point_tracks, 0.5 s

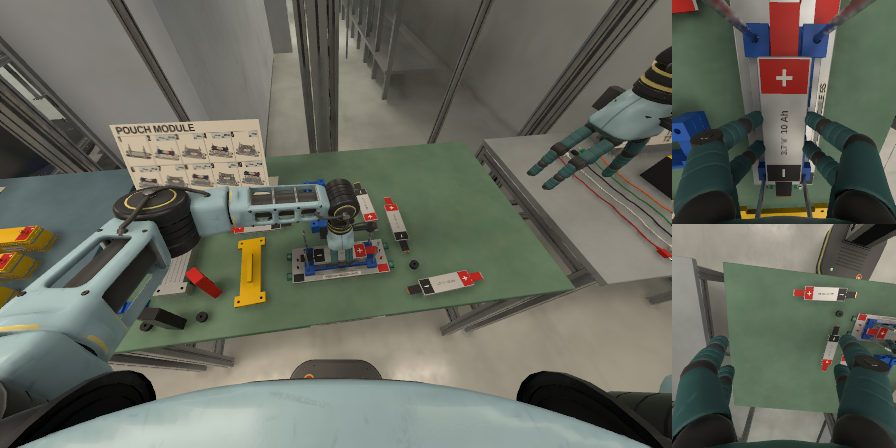R 439 -100 415, 0 58 82, -97 20 -14, 112, tips 19 -66 131, 19 66 131, -19 66 131, -19 -66 131. L 9 81 637, 0 58 81, 13 81 -58, 40, tips 19 28 131, 19 -28 131, -19 -28 131, -19 28 131. Base. Head 0 54. Camera 620, 0 -58 -82
0: (645.3, 103.3, 0.317)
1: (600.8, 163.2, 0.424)
2: (542.4, 175.2, 0.405)
3: (0.019, -0.066, 0.131)
4: (0.019, 0.066, 0.131)
5: (-0.019, 0.066, 0.131)
6: (-0.019, -0.066, 0.131)
10: (339.0, 227.6, 0.539)
11: (339.8, 261.0, 0.619)
12: (336.9, 242.4, 0.654)
13: (0.019, 0.028, 0.131)
14: (0.019, -0.028, 0.131)
15: (-0.019, -0.028, 0.131)
16: (-0.019, 0.028, 0.131)
base: (0.000, 0.000, 0.000)
head: (0.002, 0.950)

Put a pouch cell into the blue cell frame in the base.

0: (645.3, 103.3, 0.317)
1: (600.8, 163.2, 0.424)
2: (542.4, 175.3, 0.405)
10: (338.6, 231.1, 0.547)
11: (339.1, 261.3, 0.632)
12: (337.0, 247.3, 0.658)
13: (0.019, 0.016, 0.127)
14: (0.019, -0.007, 0.125)
15: (-0.019, -0.008, 0.125)
16: (-0.019, 0.008, 0.126)
